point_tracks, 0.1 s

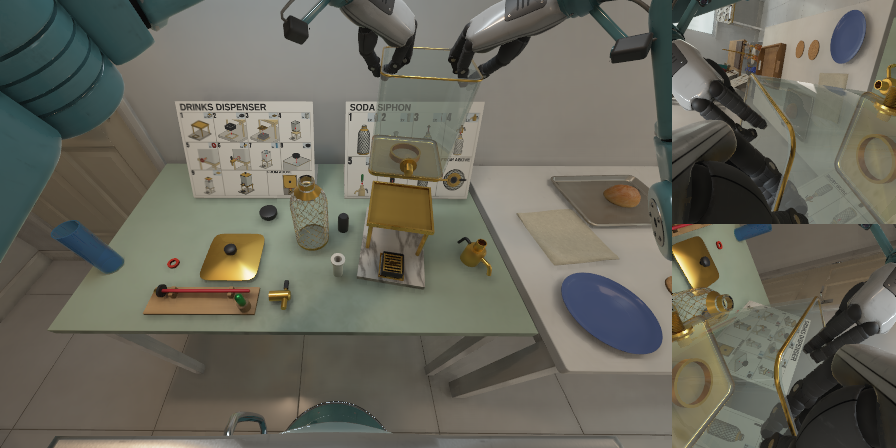R 222 -245 416, 9 11 99, -99 -13 11, 0, tips 15 40 124, 22 52 125, 3 53 125. L 80 -265 431, 10 11 99, -99 -13 11, 0, tips 16 -40 124, 21 -52 126, 8 -53 125. Base. Head 0 50. Camera 1369, 0 -64 -77
0: (512.4, 6.2, 0.298)
1: (474.8, 76.4, 0.415)
2: (462.3, 75.6, 0.418)
3: (0.015, 0.040, 0.124)
4: (0.022, 0.052, 0.125)
5: (0.003, 0.053, 0.125)
10: (389.7, 0.4, 0.312)
11: (375.5, 68.9, 0.432)
12: (387.2, 69.6, 0.430)
13: (0.016, -0.040, 0.124)
14: (0.021, -0.052, 0.126)
15: (0.008, -0.053, 0.125)
base: (0.000, 0.000, 0.000)
head: (-0.001, 0.874)

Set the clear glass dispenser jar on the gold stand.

0: (512.7, 3.5, 0.295)
1: (475.1, 74.9, 0.412)
2: (462.3, 74.0, 0.415)
3: (0.018, 0.076, 0.104)
4: (0.019, 0.025, 0.110)
5: (0.005, 0.038, 0.116)
10: (387.5, -2.1, 0.310)
11: (373.8, 67.3, 0.430)
12: (385.5, 68.1, 0.427)
13: (0.017, -0.077, 0.103)
14: (0.019, -0.025, 0.111)
15: (0.005, -0.043, 0.120)
base: (-0.002, -0.018, 0.000)
